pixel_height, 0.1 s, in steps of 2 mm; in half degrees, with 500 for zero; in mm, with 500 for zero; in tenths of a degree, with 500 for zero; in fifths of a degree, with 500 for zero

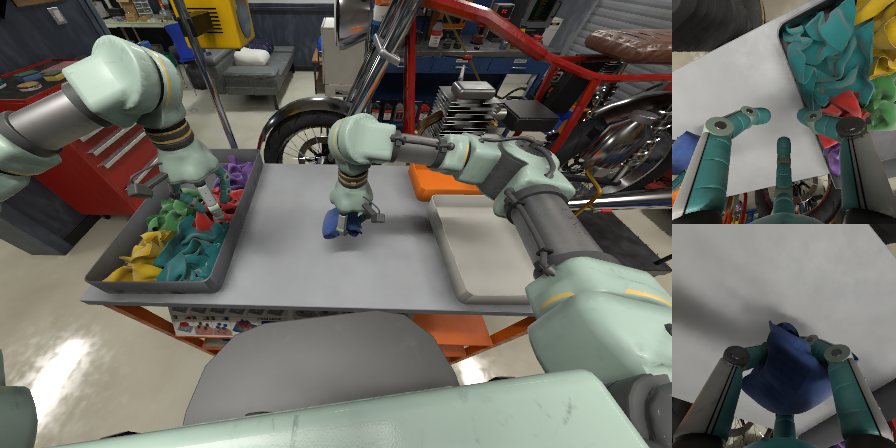R 35 442 367, 0 100 2, -100 0 -5, 11, tips 0 -8 146, 13 9 147, -13 9 146. L -260 342 336, 0 100 0, -99 0 -12, 36, tips 0 26 147, 23 -13 147, -23 -13 147. Base. Head -7 50. Camera 1423, 0 77 64, 100 0 0

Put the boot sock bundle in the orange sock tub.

R365211500503501499489t500515492i479487487m520487487 L213206540500500500501t500500500i500499500m499500500 B500500500
